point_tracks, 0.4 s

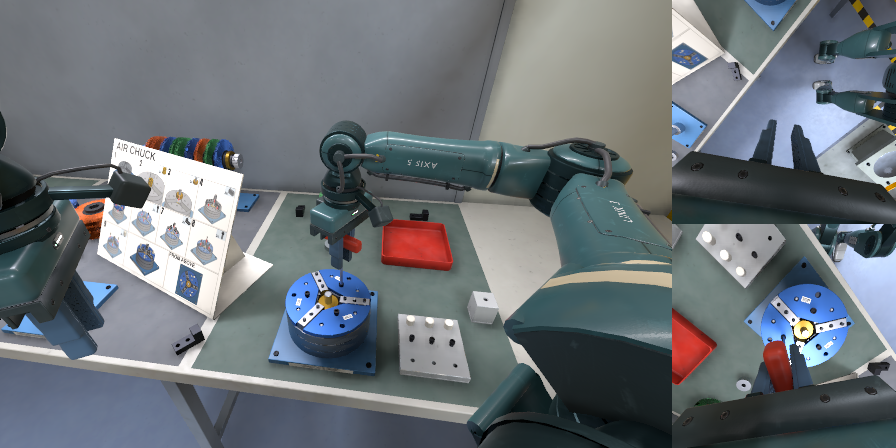R 10 61 558, -1 82 57, -62 44 -65, 17. L -248 106 301, 0 82 57, 37 53 -76, 22. Base. Head -37 34. Camera 517, 0 -82 -57
0: (342.0, 199.3, 0.490)
1: (346.7, 251.5, 0.570)
2: (334.2, 262.0, 0.545)
10: (9.3, 232.6, 0.233)
11: (76.9, 348.9, 0.285)
12: (88.0, 314.8, 0.317)
base: (0.000, 0.000, 0.000)
head: (-0.648, 0.602)

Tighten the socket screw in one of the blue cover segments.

0: (342.4, 197.3, 0.487)
1: (344.2, 252.5, 0.561)
2: (337.2, 258.2, 0.548)
10: (10.1, 232.1, 0.234)
11: (77.3, 348.3, 0.286)
12: (88.4, 314.4, 0.318)
